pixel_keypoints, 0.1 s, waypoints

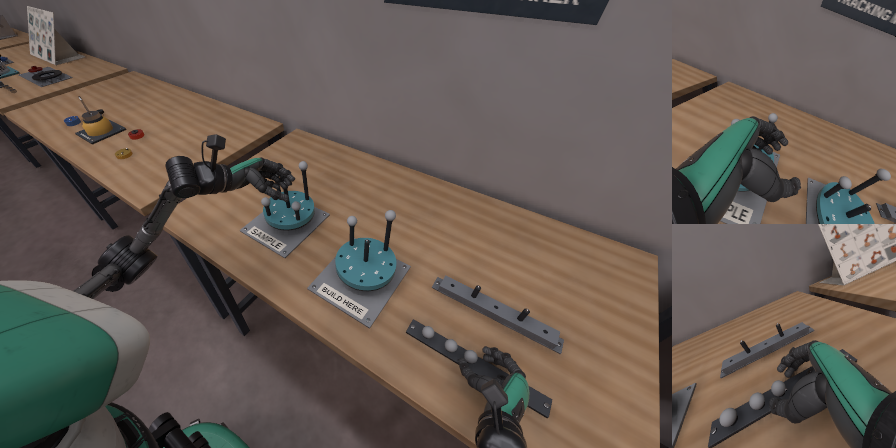R 272 263 591, -19 -14 97, 97 -20 16, 38, tips 15 20 124, 24 73 126, 7 73 126, -10 41 66, -21 39 59. L -119 -86 724, 82 44 35, -8 71 -70, 52, tips 15 -14 125, 21 -80 126, 4 -81 125, -12 -81 122, -27 -83 109. Base. Camera 652, -3 -70 -71

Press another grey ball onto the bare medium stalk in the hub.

R684762519621705514651692516t500499500m500501500r500500498l499500500 L402404501446460497452430504t500501500i500500500m500500500r500500500l499499500 B500500500
